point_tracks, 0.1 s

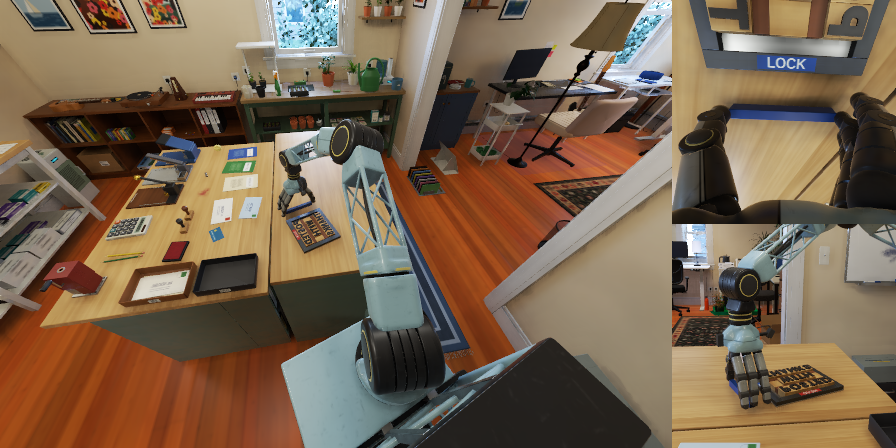R -202 -105 1195, -1 68 73, -87 36 -35, 146, tips 0 -87 177, 30 95 176, 0 82 180, -30 94 176. Camera 846, 0 -68 -74
0: (294.4, 185.3, 1.108)
1: (311.2, 198.4, 1.224)
2: (282.4, 208.6, 1.167)
3: (0.000, -0.087, 0.177)
4: (0.030, 0.095, 0.176)
5: (0.000, 0.082, 0.180)
6: (-0.030, 0.094, 0.176)

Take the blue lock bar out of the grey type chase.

0: (294.5, 185.6, 1.109)
1: (310.0, 199.2, 1.223)
2: (283.8, 208.4, 1.171)
3: (0.000, -0.072, 0.181)
4: (0.030, 0.095, 0.177)
5: (0.000, 0.058, 0.185)
